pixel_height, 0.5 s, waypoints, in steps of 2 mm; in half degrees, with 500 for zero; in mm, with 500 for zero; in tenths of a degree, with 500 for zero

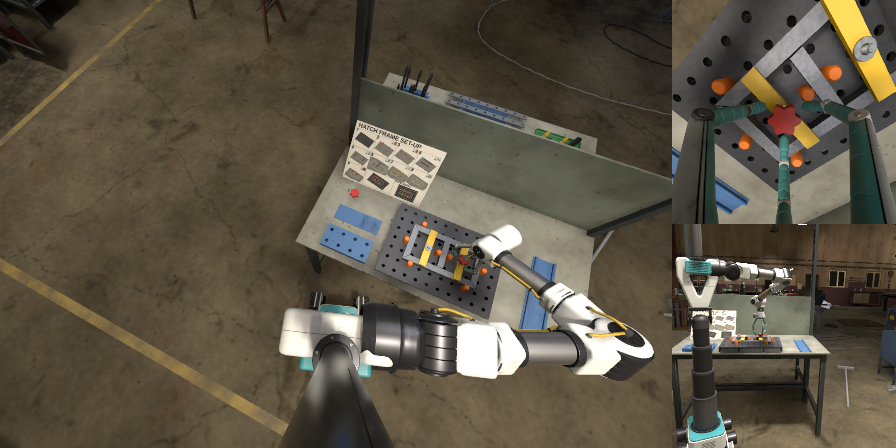R 540 1118 268, 0 100 0, 9 0 100, 61, tips 0 -37 199, 32 18 200, -32 19 200. Base. Camera 2043, -1 93 36, 100 1 0

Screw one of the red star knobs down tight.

R463259463500361500499t500500500i500500500m500500500 B500500500
